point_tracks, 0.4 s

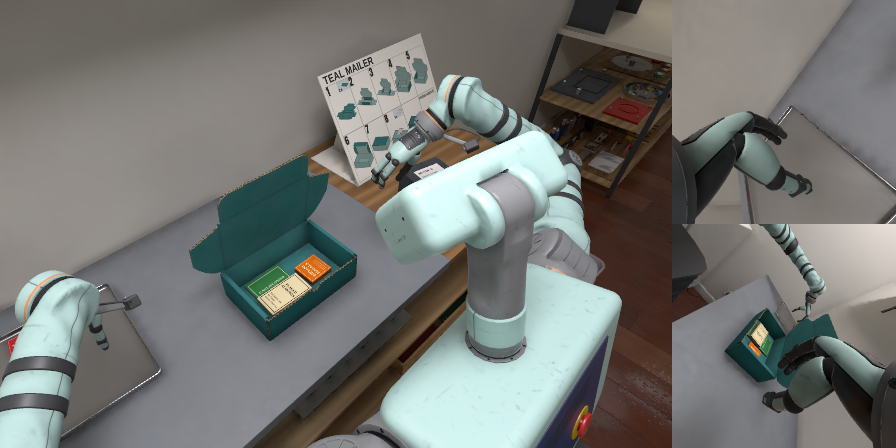R 111 -90 872, -26 60 76, -81 29 -50, 36, tips 12 15 104, 17 64 105, 4 64 105. L -406 177 730, -2 75 67, 59 55 -59, 62, tips 13 -3 105, 17 -77 106, 4 -77 105. Base. Camera 1575, 0 -73 -68
0: (412.6, 133.9, 0.781)
1: (399.6, 175.5, 0.886)
2: (378.9, 181.9, 0.858)
3: (0.012, 0.015, 0.104)
4: (0.017, 0.064, 0.105)
5: (0.004, 0.064, 0.105)
10: (69.2, 280.8, 0.650)
11: (103.3, 344.1, 0.706)
12: (90.6, 311.1, 0.754)
13: (0.013, -0.003, 0.105)
14: (0.017, -0.077, 0.106)
15: (0.004, -0.077, 0.105)
base: (0.000, 0.000, 0.000)

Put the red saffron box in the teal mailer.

0: (412.4, 133.9, 0.781)
1: (399.5, 175.5, 0.886)
2: (378.7, 182.0, 0.858)
10: (27.4, 284.3, 0.663)
11: (63.9, 346.2, 0.719)
12: (53.3, 313.6, 0.767)
13: (0.013, -0.002, 0.105)
